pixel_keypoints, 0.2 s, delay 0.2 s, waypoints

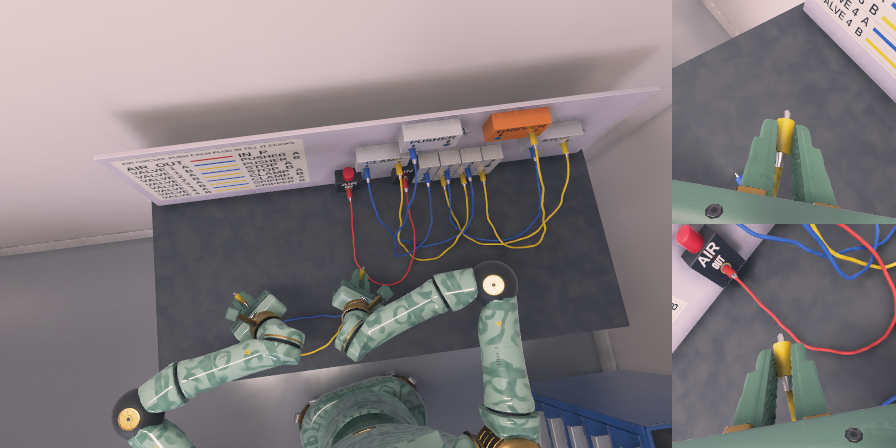R 59 128 1133, 8 -51 86, 87 46 19, 13. L -213 173 1057, -53 -28 80, 66 -73 19, 13. Base. Camera 1305, 0 -23 -97

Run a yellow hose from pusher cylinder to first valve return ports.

R521626501519575502527581500 L427649500409608499403618501 B500500501
